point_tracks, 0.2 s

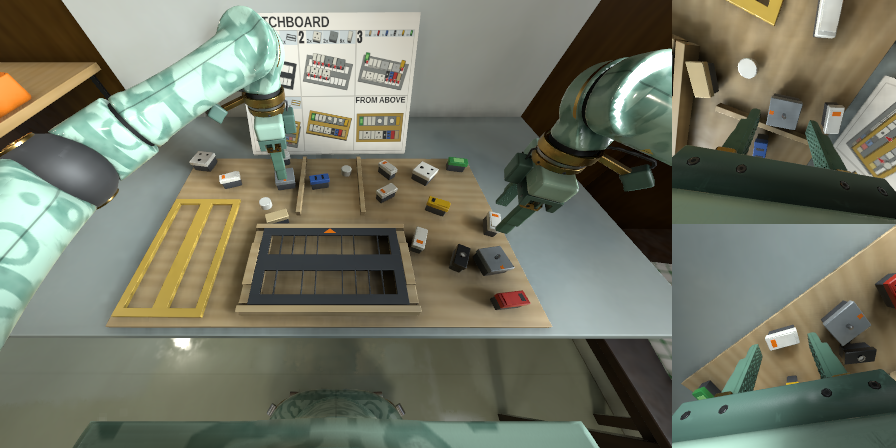R 318 -21 422, 0 58 81, -39 75 -54, 60. L -122 -134 496, 0 58 81, -19 -80 57, 60. Base. Head 0 54. Camera 1197, 0 -58 -81
0: (554.2, 160.0, 0.324)
1: (503.4, 197.1, 0.443)
2: (504.0, 227.9, 0.400)
10: (266.5, 108.1, 0.398)
11: (279.0, 151.2, 0.519)
12: (280.6, 174.6, 0.473)
base: (0.000, 0.000, 0.000)
head: (0.000, 0.950)

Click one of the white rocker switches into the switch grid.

0: (554.3, 160.0, 0.324)
1: (503.4, 197.1, 0.443)
2: (504.1, 227.9, 0.400)
10: (267.9, 109.3, 0.400)
11: (280.2, 151.8, 0.521)
12: (282.0, 175.2, 0.475)
